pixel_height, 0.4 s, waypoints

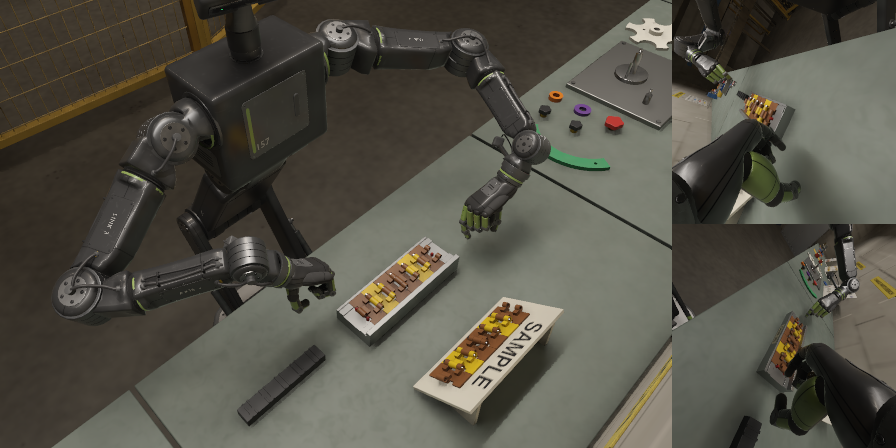R -65 954 634, 19 96 -20, 74 0 67, 15, tips 17 26 107, 17 68 108, 6 44 74, -10 40 66, -21 39 59. L 310 1015 865, 8 97 -25, 95 0 32, 32, tips 15 -14 124, 15 -79 125, 7 -43 74, -10 -40 66, -21 -40 59. Base. Camera 1066, -2 75 66, 100 3 0

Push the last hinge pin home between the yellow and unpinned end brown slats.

R296307133501498501523t497483509i497516509m500500500r500500500l501500500 L480230050500500500501t500500500i500499500m500500500r500500500l500500500 B500500500
